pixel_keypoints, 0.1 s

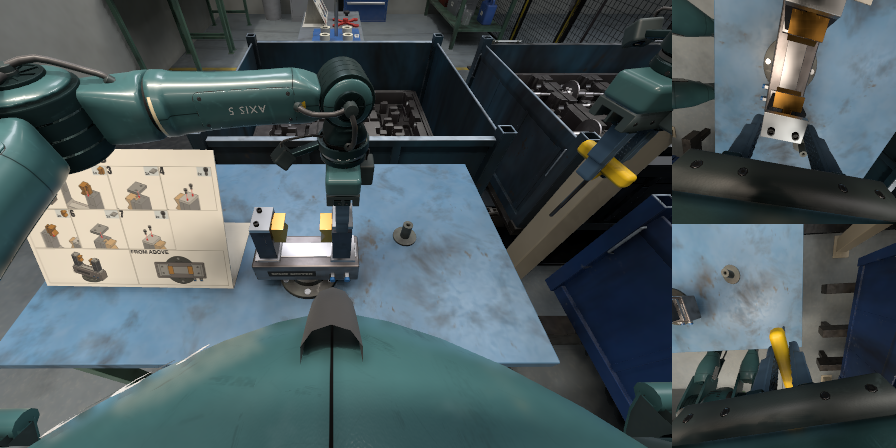R 354 -76 367, 0 63 77, 98 -14 11, 16. L 10 -21 480, 0 63 77, 0 -77 63, 56. Base. Head -1 51. Camera 567, 0 -63 -77

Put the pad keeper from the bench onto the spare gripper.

R846275499752417502765414497 L506400506504463498505504512 B500500500 E500500
